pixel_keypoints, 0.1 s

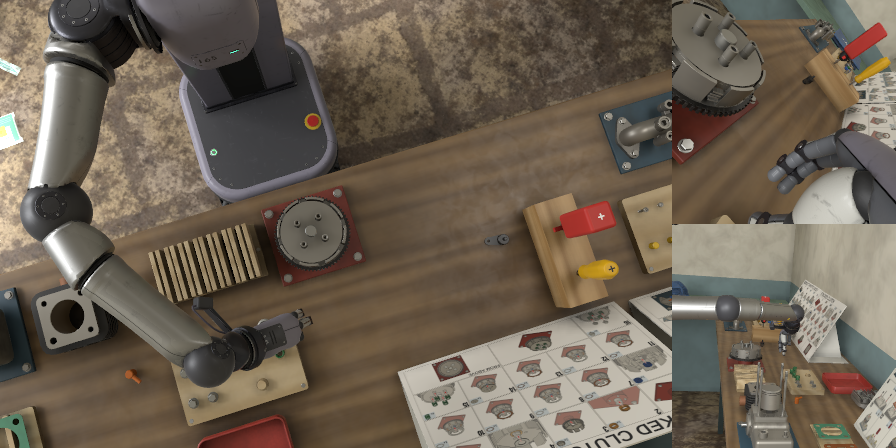R -87 169 1014, 1 11 99, 95 -31 3, 26, tips 13 20 105, 20 59 105, 5 58 105, -8 34 55. Base. Camera 1122, 0 -11 -99

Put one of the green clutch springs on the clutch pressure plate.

R434700512427695510455682511t500500500i501500500m500501500r500500500 B500500500
